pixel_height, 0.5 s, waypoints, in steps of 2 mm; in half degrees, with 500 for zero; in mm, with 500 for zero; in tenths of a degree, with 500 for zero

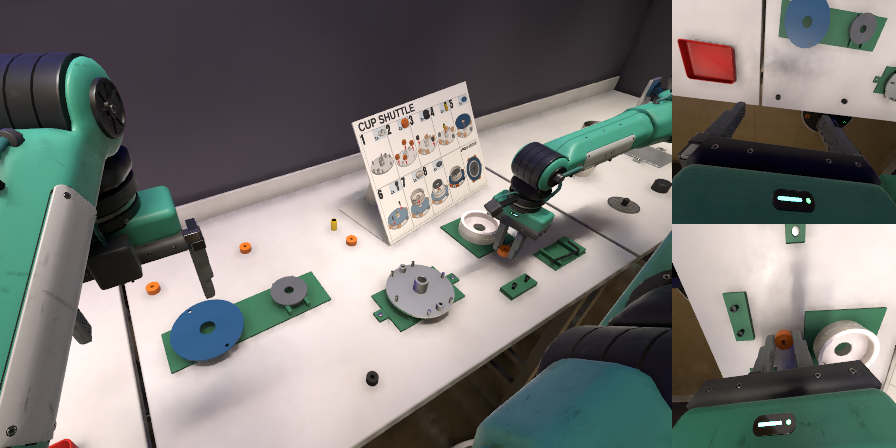R 376 560 593, 0 100 0, -61 0 79, 25. L -194 309 240, 0 100 0, 88 0 47, 110. Base. Camera 1471, 0 64 77, 100 0 0

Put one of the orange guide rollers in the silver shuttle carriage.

R490250475500499500494 L146305581
